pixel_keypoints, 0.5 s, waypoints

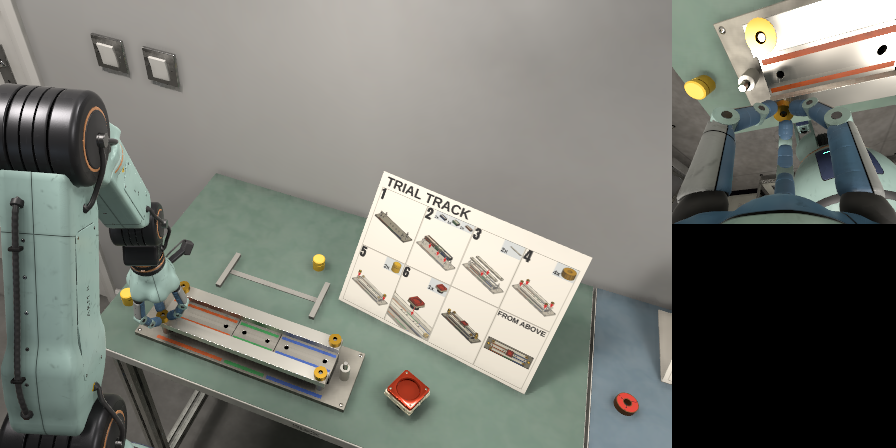R -339 175 1114, -6 70 71, 44 66 -61, 17, tips 0 -17 146, 14 7 145, -12 10 146. Base. Camera 1011, 6 -70 -71

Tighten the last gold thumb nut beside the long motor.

R316574501324619503330645499t500495500i504502501m496502501 B500500500
